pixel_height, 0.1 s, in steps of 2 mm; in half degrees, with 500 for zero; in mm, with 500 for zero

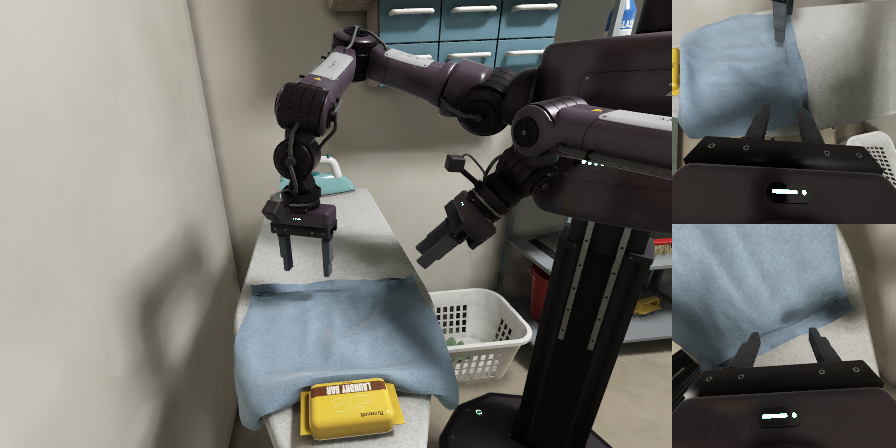R -68 322 560, 0 100 0, -94 0 33, 70. L 145 290 534, -67 73 12, 18 0 98, 40. Camera 1269, -2 39 92, 100 4 0

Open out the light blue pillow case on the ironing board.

R314264474500483500504 L426252491500500499500
